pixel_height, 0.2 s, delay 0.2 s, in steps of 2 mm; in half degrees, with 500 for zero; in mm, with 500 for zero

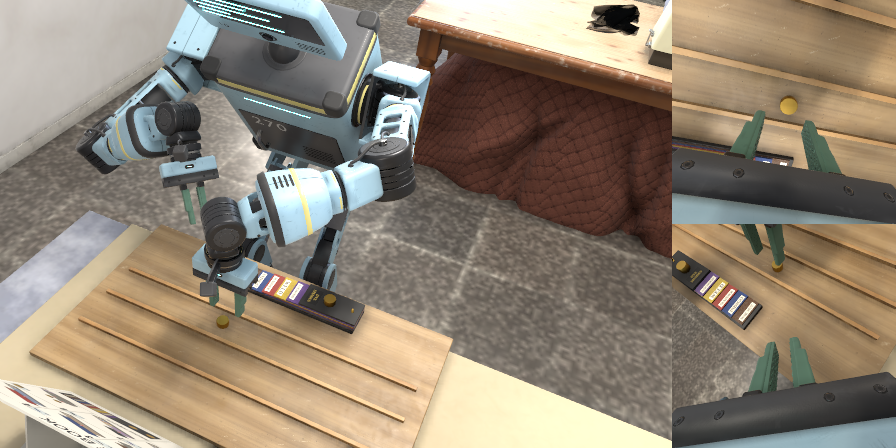R -216 858 949, 25 77 -59, -92 0 -39, 16. L -133 907 761, 0 100 0, -91 0 41, 46. Camera 1723, 6 67 74, 100 -8 0

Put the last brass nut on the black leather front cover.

R197217433 L225305406500500500492
